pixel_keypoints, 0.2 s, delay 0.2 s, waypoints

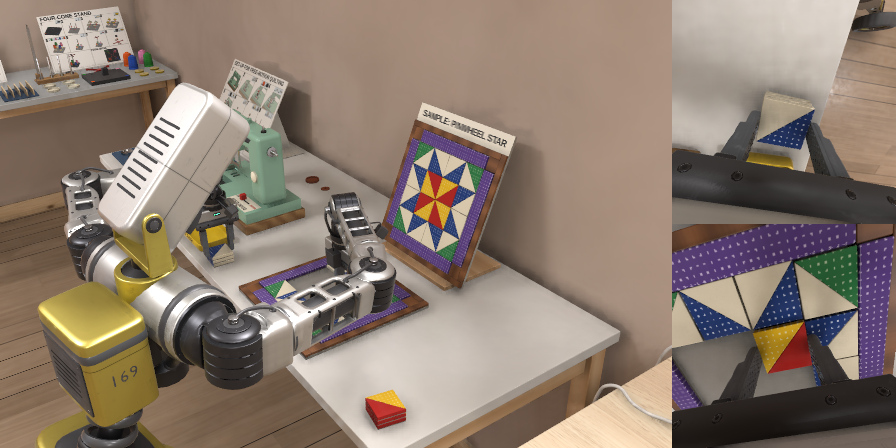R 28 149 1553, 5 89 46, 53 37 -76, 55. L -300 61 1737, 4 89 46, -87 25 -42, 55. Base. Camera 1658, -4 -89 -46

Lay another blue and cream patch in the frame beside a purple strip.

R509528500501582505522610495 L377471499370539501395528499 B500500500
